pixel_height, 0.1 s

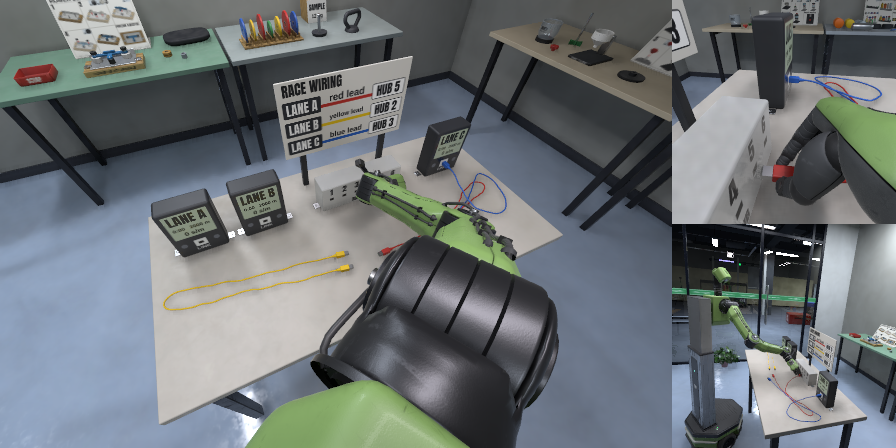R 163 665 679, -12 83 55, 95 -7 31, 2, tips 8 35 123, 16 58 126, 7 45 63, -10 44 55. Base. Head -54 52. Camera 725, 0 78 62, 100 0 0

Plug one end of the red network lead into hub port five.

R385189061499482493498t506509498i502492498m500500501r500500500 B500500500
